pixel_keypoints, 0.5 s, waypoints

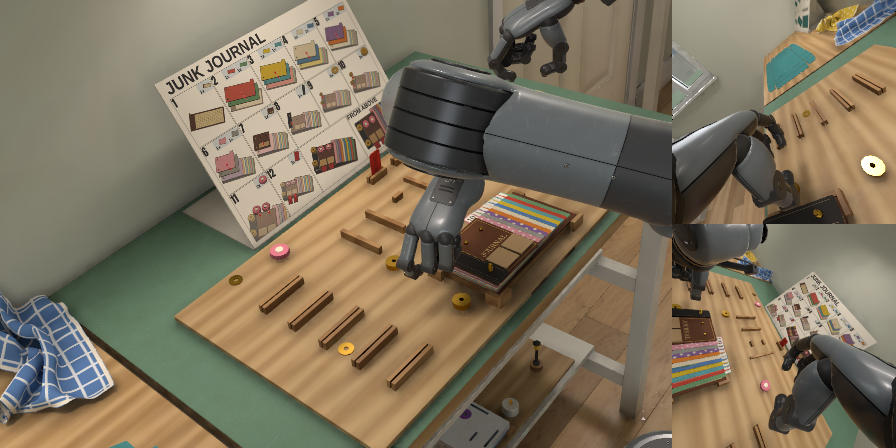R 294 -225 1189, 13 78 61, -98 3 17, 21, tips 17 21 107, 26 72 109, 6 44 75, -13 41 67. L 132 56 1047, 11 81 58, 55 -53 64, 21, tips 18 -20 108, 26 -72 109, 6 -44 75, -13 -40 66. Base. Camera 1581, -14 -78 -61

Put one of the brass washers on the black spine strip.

R690168500705278499675281500t500500501i500500500m500500500r500500500 L499545468519636470502662475t500498500i500502500m500500500r500500500
